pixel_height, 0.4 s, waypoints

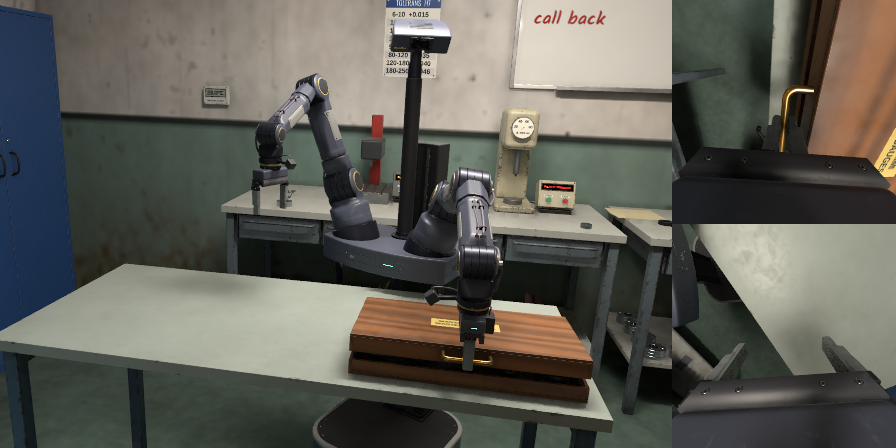R -189 371 1666, 0 100 0, -59 0 -81, 108. L 297 560 1073, 1 100 4, 18 -4 98, 10. Base. Camera 636, 1 24 97, 100 -3 0

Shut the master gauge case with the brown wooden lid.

R269207265 L465370058501501501490
